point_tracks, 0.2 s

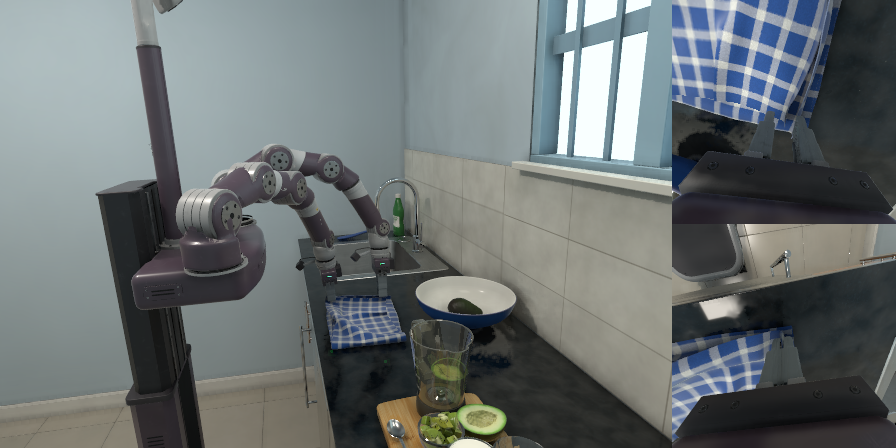R -17 248 1422, 12 90 41, -16 -39 91, 3. L 158 233 1421, 7 99 11, -5 -10 99, 28. Camera 1513, -6 -97 -24
0: (325.6, 265.1, 1.372)
1: (330.6, 297.0, 1.411)
2: (329.6, 293.3, 1.432)
10: (379.0, 256.3, 1.408)
11: (380.0, 288.8, 1.445)
12: (382.2, 292.5, 1.397)

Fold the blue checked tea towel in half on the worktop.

0: (325.6, 265.0, 1.372)
1: (330.6, 297.2, 1.410)
2: (329.5, 293.1, 1.433)
10: (379.3, 257.9, 1.402)
11: (380.5, 290.3, 1.440)
12: (382.4, 294.2, 1.392)
